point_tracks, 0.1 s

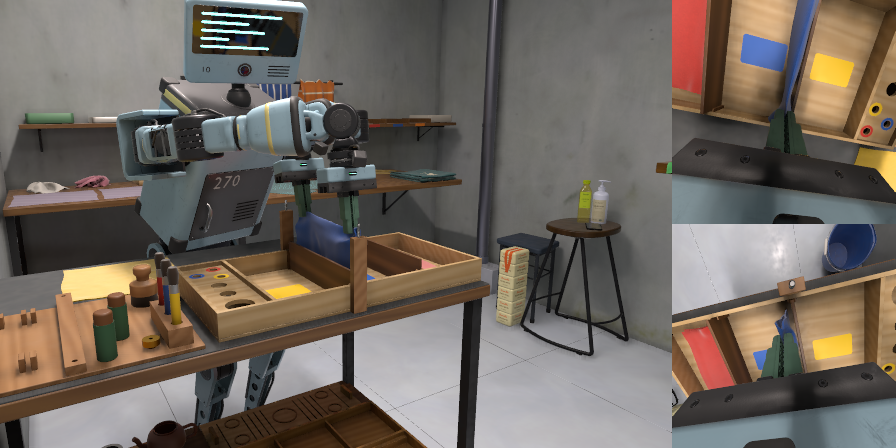R 29 7 1011, 8 99 10, -86 12 -50, 3. L -73 -29 1178, 13 99 0, -86 11 -49, 3. Base. Camera 377, -1 -98 -21
0: (344.9, 166.3, 1.000)
1: (354.5, 225.6, 1.017)
2: (344.7, 227.0, 1.006)
10: (297.2, 159.7, 1.178)
11: (299.5, 211.1, 1.172)
12: (308.3, 210.1, 1.184)
base: (0.000, 0.000, 0.000)

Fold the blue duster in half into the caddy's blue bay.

0: (344.8, 174.4, 1.004)
1: (354.2, 233.4, 1.020)
2: (345.8, 234.7, 1.010)
10: (297.9, 166.4, 1.182)
11: (300.7, 217.7, 1.178)
12: (308.3, 216.7, 1.188)
